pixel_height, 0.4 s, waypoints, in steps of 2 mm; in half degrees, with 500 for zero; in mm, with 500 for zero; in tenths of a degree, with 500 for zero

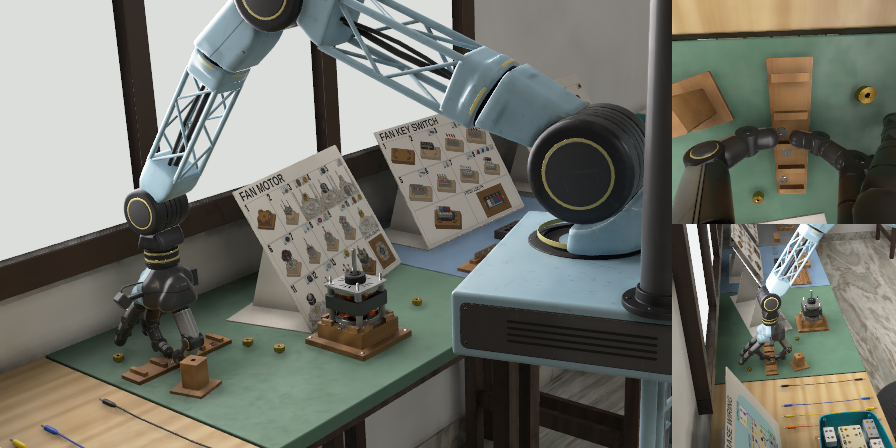R -327 711 1613, 0 100 0, -70 0 72, 12, tips 0 -19 158, 30 124 157, 0 16 160, -30 124 157. Base. Camera 1524, -2 29 96, 100 6 0

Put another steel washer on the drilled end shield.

R174360404t500500500i500501500m500500500r500501499 B500500500
